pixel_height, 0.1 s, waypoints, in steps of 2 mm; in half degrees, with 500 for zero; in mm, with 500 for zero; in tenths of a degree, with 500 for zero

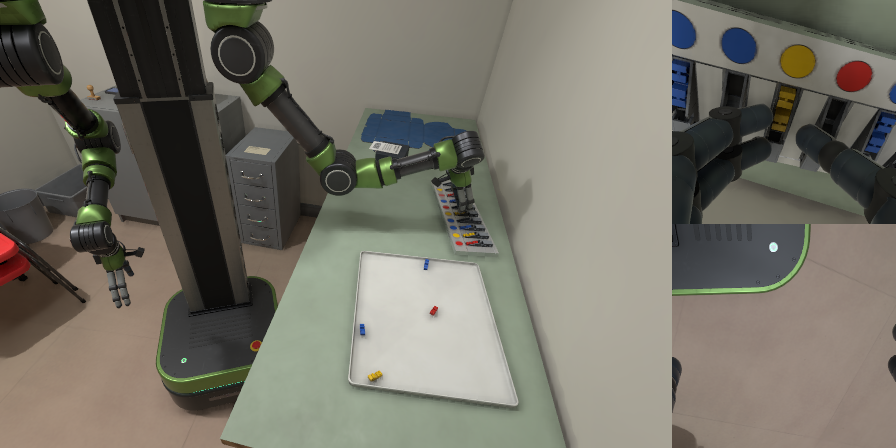R -616 824 711, 7 99 -13, 33 -15 -93, 126, tips 0 -75 146, 12 74 147, -12 74 147. L 417 605 886, 30 95 -4, -10 7 99, 14, tips 0 16 145, 12 -16 147, -12 -15 147. Base. Camera 1476, 2 62 79, 100 -3 0

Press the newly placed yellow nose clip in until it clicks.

R125286326499500499500t500500500i500500500m500500500 L459204436508515503500t500500500i500500500m500500499 B500500500
